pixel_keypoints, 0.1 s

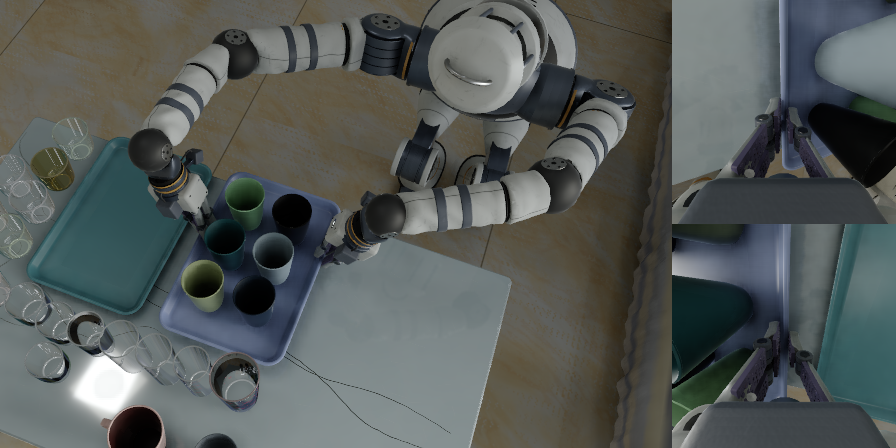R -250 5 1232, 20 53 82, -92 -18 35, 9. L -20 54 1215, -43 29 85, -84 -48 -26, 6. Camera 1157, 5 -47 -88

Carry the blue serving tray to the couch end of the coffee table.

R344448499373505500364502498 L517514499484538500493545499
